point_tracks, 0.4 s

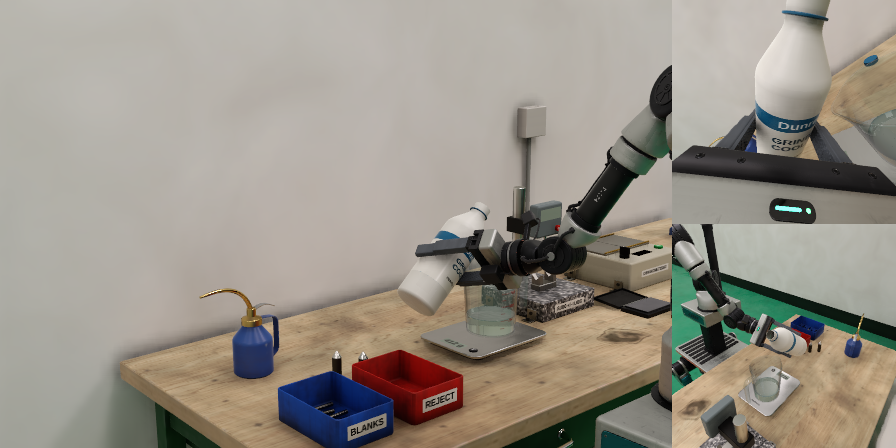R 194 82 1845, -77 10 62, 53 63 56, 84. Camera 689, -2 -97 -23
0: (486.3, 259.7, 1.770)
1: (420.5, 248.2, 1.816)
2: (445.4, 280.0, 1.874)

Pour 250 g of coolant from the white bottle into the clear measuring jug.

0: (486.7, 258.6, 1.769)
1: (422.1, 249.4, 1.818)
2: (445.0, 277.5, 1.871)
